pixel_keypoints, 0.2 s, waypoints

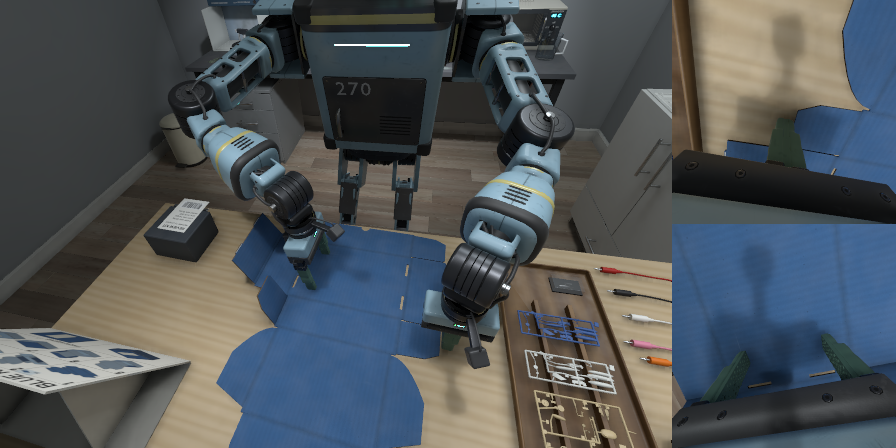R -41 97 744, 23 73 65, -27 68 -68, 93. L 206 218 598, 6 71 70, -96 -15 24, 0. Base. Camera 602, -7 -71 -70

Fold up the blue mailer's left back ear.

R466511511490537513473598509 L621627509600676509615680507 B500500500
